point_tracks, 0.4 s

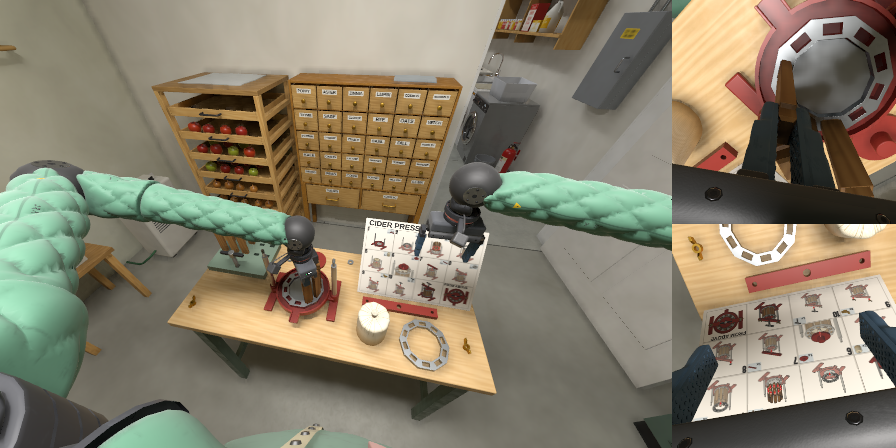R 274 78 584, 0 74 67, -99 -11 13, 110. L -97 177 708, 0 74 67, -44 -60 67, 11. Camera 803, 0 -74 -67
0: (456.9, 217.9, 0.503)
1: (466.8, 256.2, 0.575)
2: (414.6, 249.7, 0.592)
10: (300.3, 254.5, 0.627)
11: (302.7, 275.3, 0.718)
12: (306.2, 282.8, 0.697)

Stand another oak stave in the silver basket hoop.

0: (457.0, 218.0, 0.503)
1: (466.8, 256.2, 0.575)
2: (414.6, 249.7, 0.592)
10: (300.3, 256.1, 0.632)
11: (303.3, 277.9, 0.719)
12: (305.5, 282.7, 0.706)
